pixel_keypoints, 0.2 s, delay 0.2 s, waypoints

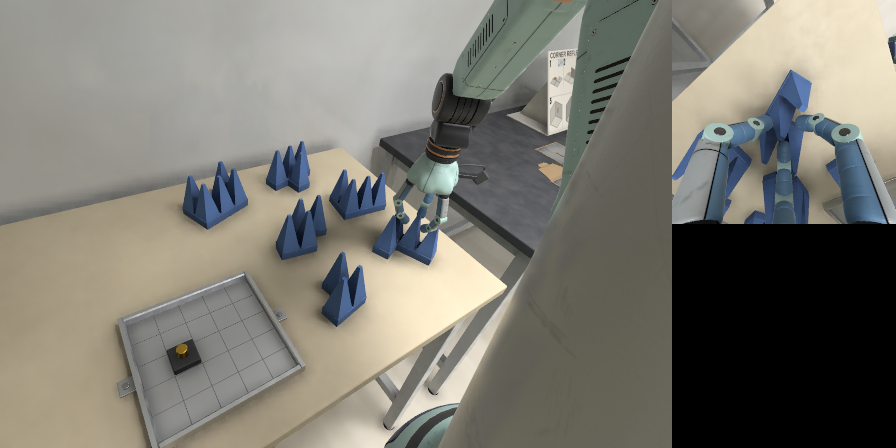R 169 -11 728, -12 74 66, -51 52 -68, 31, tips 0 -23 146, 20 12 147, -20 12 147. Base. Camera 538, 13 -74 -65

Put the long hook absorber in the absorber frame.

R595431519582490520573512515t500500500i500500500m500500500 B501500500
